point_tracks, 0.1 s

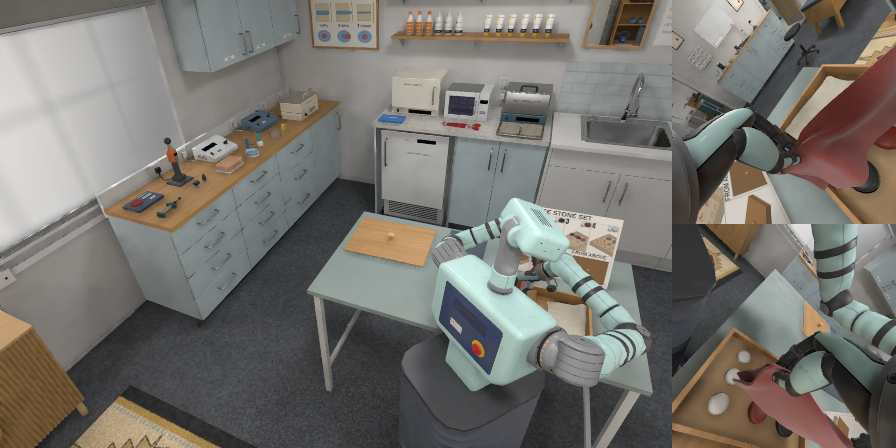R 681 252 1491, 6 82 57, -77 -32 55, 2, tips 13 37 102, 17 51 106, 3 52 104. L 802 160 1609, 6 82 57, -78 -32 54, 2, tips 14 -28 105, 18 -44 106, 3 -41 104. Base. Camera 1296, -6 -82 -57
0: (526.7, 266.7, 1.422)
1: (523.0, 292.6, 1.485)
2: (516.8, 290.1, 1.497)
3: (0.013, 0.037, 0.102)
4: (0.017, 0.051, 0.106)
5: (0.003, 0.052, 0.104)
10: (543.7, 239.1, 1.541)
11: (533.9, 262.2, 1.615)
12: (539.7, 264.3, 1.603)
13: (0.014, -0.028, 0.105)
14: (0.018, -0.044, 0.106)
15: (0.003, -0.041, 0.104)
base: (0.000, 0.000, 0.000)

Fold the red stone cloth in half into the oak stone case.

0: (534.1, 271.6, 1.408)
1: (529.8, 297.1, 1.472)
2: (523.9, 295.3, 1.481)
3: (0.018, 0.064, 0.085)
4: (0.016, 0.025, 0.092)
5: (0.004, 0.042, 0.099)
10: (542.8, 240.6, 1.540)
11: (533.2, 264.0, 1.612)
12: (538.6, 265.4, 1.603)
13: (0.018, -0.068, 0.082)
14: (0.015, -0.017, 0.091)
15: (0.005, -0.031, 0.098)
